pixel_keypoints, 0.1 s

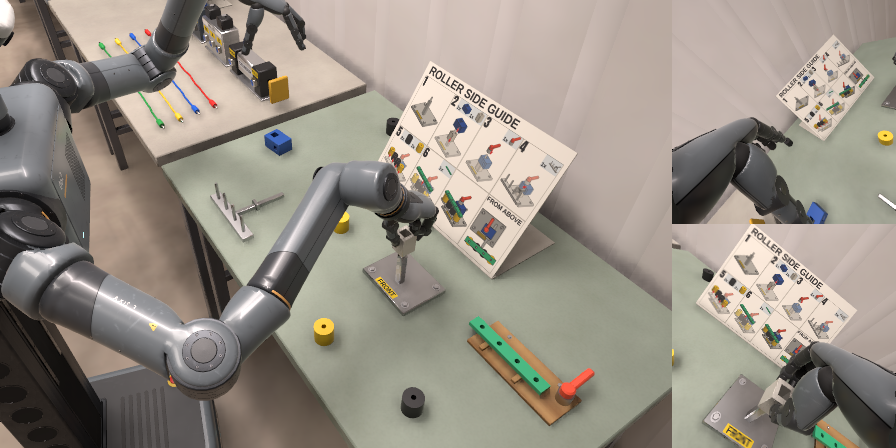R 131 21 1052, 0 69 72, 82 -41 39, 27, tips 17 25 123, 25 69 125, 6 68 124, -13 42 57. L -133 -379 1188, 0 72 70, -96 20 -21, 96, tips 17 13 122, 29 -106 123, 6 -107 125, -18 -107 121. Base. Camera 892, 0 -72 -70

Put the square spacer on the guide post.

R573453509561527511573516505t501513497i499493498m500493498r500499500 L432150500
